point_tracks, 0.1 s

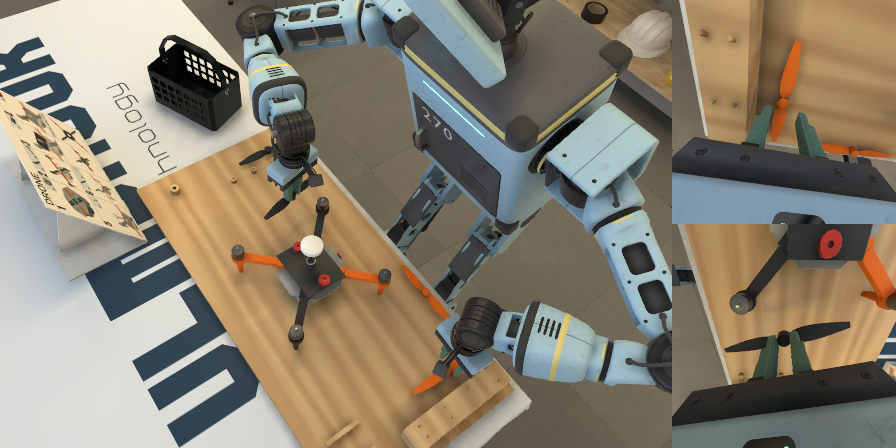R -101 -74 1300, -8 55 83, -65 60 -47, 17. L 242 288 1179, -6 54 84, -54 -72 43, 34. Base. Camera 1946, 7 -55 -83
0: (292.1, 157.1, 1.200)
1: (296.6, 186.3, 1.308)
2: (285.5, 195.7, 1.291)
10: (465.6, 340.1, 1.078)
11: (442.9, 350.4, 1.190)
12: (459.3, 372.0, 1.167)
base: (0.000, 0.000, 0.000)

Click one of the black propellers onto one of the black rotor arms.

0: (317.7, 154.9, 1.192)
1: (316.9, 185.9, 1.297)
2: (313.3, 192.3, 1.286)
10: (465.7, 340.1, 1.078)
11: (442.9, 350.5, 1.190)
12: (459.3, 372.0, 1.167)
